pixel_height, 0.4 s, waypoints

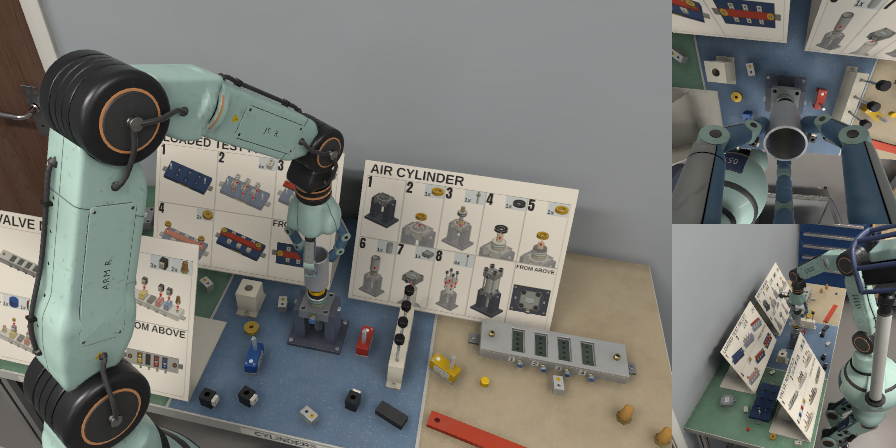R -38 762 752, -1 100 -1, 79 0 -62, 40, tips 0 -27 146, 25 15 146, -24 14 146. Base. Camera 979, 0 67 74, 100 0 0

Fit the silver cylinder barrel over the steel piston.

R314262207500500500485t500516493i482487491m519488491 B500500500
